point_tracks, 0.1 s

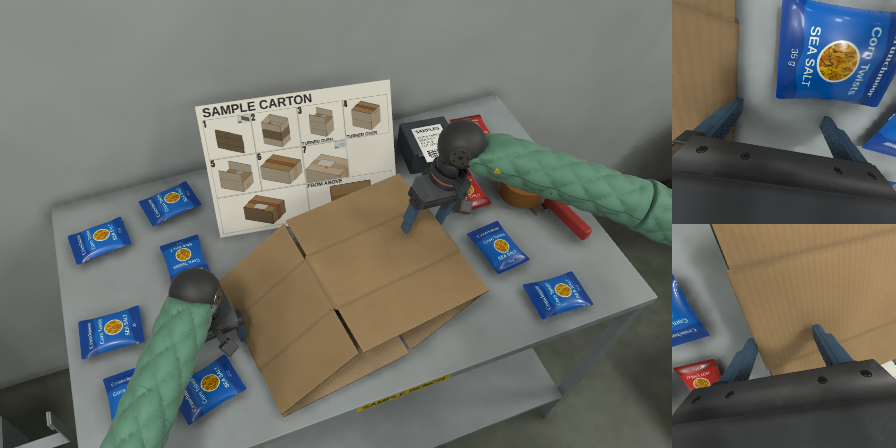R 179 -4 1222, -23 67 71, -86 20 -47, 76. L -244 244 1188, -2 61 80, -89 36 -29, 108. Base. Camera 1110, 2 -60 -80
0: (443.6, 178.7, 1.137)
1: (440.7, 216.5, 1.245)
2: (403.6, 225.9, 1.199)
10: (202.6, 317.0, 1.092)
11: (180.9, 359.6, 1.169)
12: (242.1, 332.8, 1.206)
base: (0.000, 0.000, 0.000)

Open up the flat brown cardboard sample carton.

0: (441.7, 178.7, 1.134)
1: (437.9, 217.2, 1.240)
2: (401.2, 226.0, 1.194)
10: (204.9, 316.8, 1.095)
11: (183.2, 359.4, 1.172)
12: (245.0, 332.1, 1.209)
